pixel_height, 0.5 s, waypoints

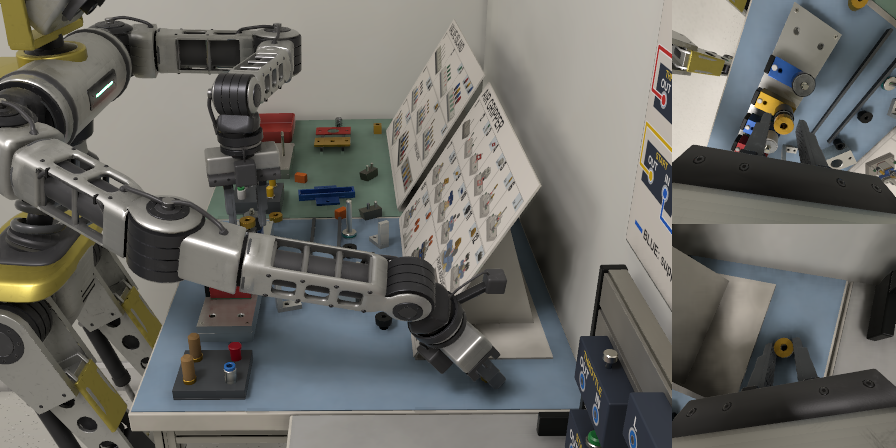R 182 660 838, 54 80 27, 45 0 -89, 25. L -158 574 1130, 0 100 0, 97 0 23, 35. Base. Camera 676, -1 46 89, 100 3 0

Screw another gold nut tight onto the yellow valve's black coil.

R486370016500500500488 L246218103500364500500 B500500500
